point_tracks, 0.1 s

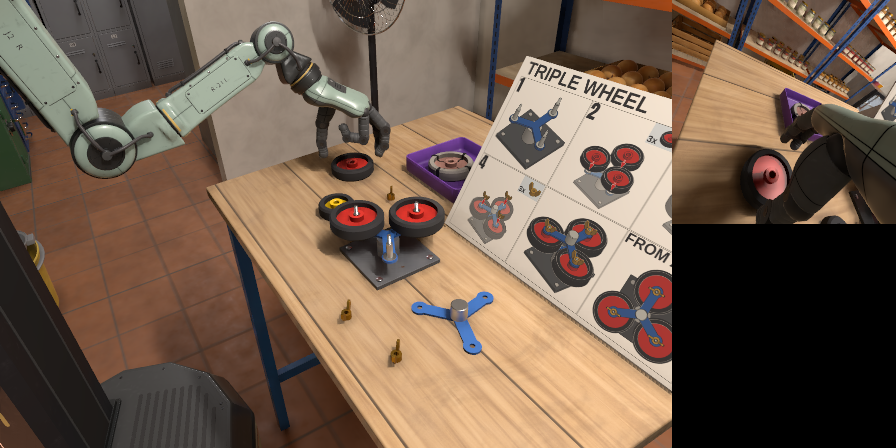R 31 -156 1064, 11 82 56, 99 -6 -9, 95, tips 20 -1 149, 31 113 150, 8 114 150, -13 49 80. Camera 1377, -9 -82 -57
0: (344.5, 91.4, 0.997)
1: (322.3, 149.6, 1.070)
2: (378.0, 145.3, 1.059)
3: (0.020, -0.001, 0.149)
4: (0.031, 0.113, 0.150)
5: (0.008, 0.114, 0.150)
6: (-0.013, 0.049, 0.080)

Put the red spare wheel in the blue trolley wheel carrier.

0: (345.4, 101.8, 1.008)
1: (321.4, 158.6, 1.082)
2: (380.5, 154.1, 1.071)
3: (0.020, -0.005, 0.149)
4: (0.031, 0.117, 0.150)
5: (0.008, 0.118, 0.150)
